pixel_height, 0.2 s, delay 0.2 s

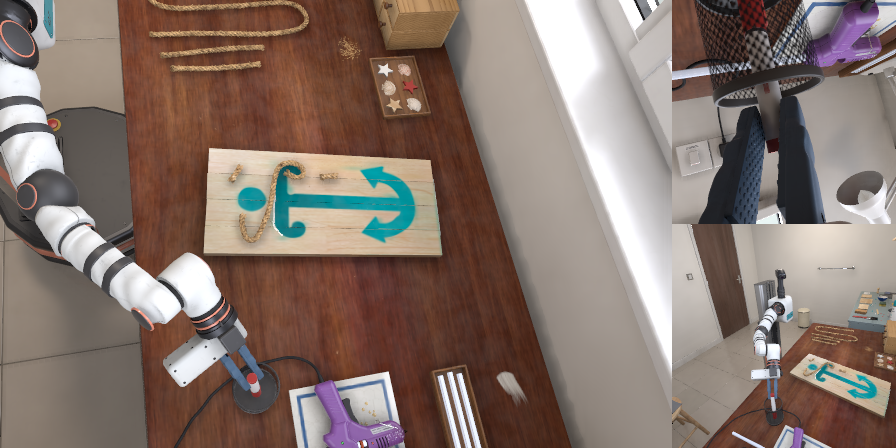R 12 944 96, 53 60 -60, 75 0 66, 16. Camera 1065, 15 92 37, 99 -16 0

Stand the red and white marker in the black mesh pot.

R252373120500500500518
